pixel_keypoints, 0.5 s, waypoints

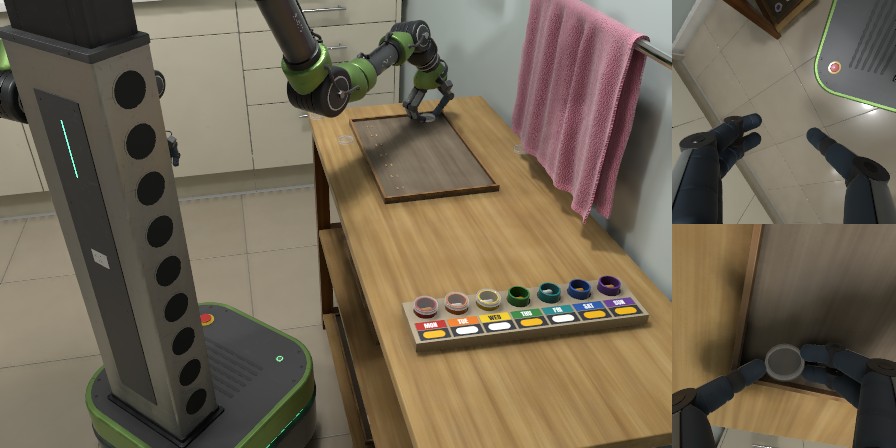R 237 -271 1681, 1 84 55, -86 29 -43, 33, tips 0 -26 129, 12 24 131, -12 25 131. L -438 -138 1661, 18 61 77, -42 76 -50, 49, tips 0 34 146, 12 -33 147, -12 -33 147. Base. Camera 1482, -3 -83 -55

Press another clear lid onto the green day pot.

R593273498599337499580344497t500499501i500501500m500499500 L309368499320435498337402501t500500500i500500500m500500500 B500500500
